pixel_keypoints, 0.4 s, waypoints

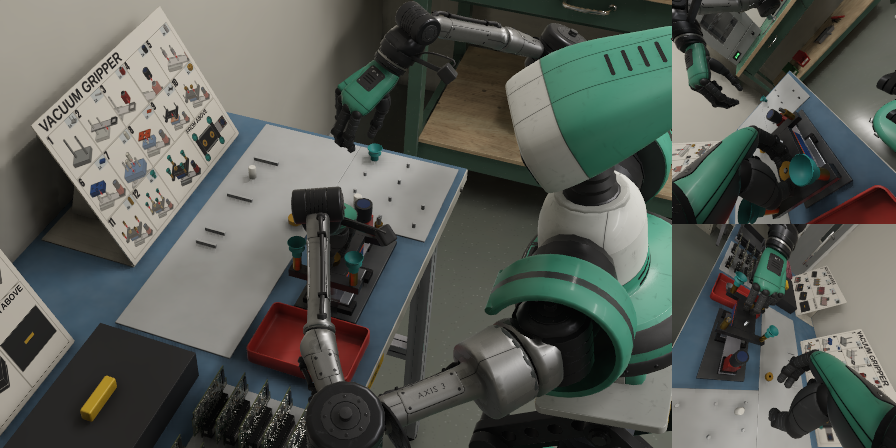R 42 -151 1670, -11 65 75, -78 42 -47, 37, tips 15 21 124, 23 73 125, 7 73 126, -10 40 66, -21 39 59. L -6 53 1542, -16 71 69, -35 62 -71, 20, tips 14 -30 123, 24 -65 125, 6 -66 125, -10 -40 62, -21 -39 56. Base. Camera 1169, 0 -75 -66

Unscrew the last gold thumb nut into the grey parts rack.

R532292500536360501510380500t500500500i500500500m500500500r500500500l500500500 L510462503497561498497532502t499501500i500499500m501499500r500500501l500500500 B500500500
